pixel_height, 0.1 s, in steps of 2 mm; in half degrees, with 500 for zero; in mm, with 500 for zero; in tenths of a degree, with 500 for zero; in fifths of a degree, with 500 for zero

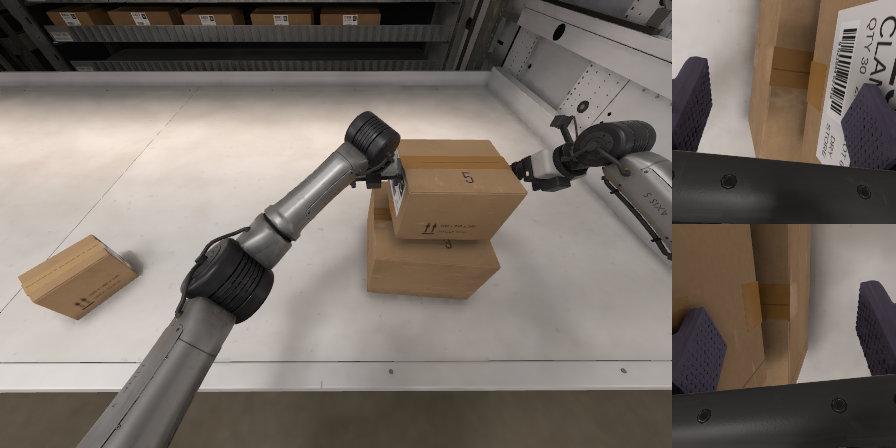R 444 379 449, -17 87 47, 99 15 7, 91. L 93 380 459, 18 87 47, 98 -15 -9, 91. Base. Head 0 50. Camera 722, 0 77 64, 100 0 0

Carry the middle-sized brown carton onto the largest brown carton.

R516176175501497504503 L379175174501501496503 B500500500 E501500
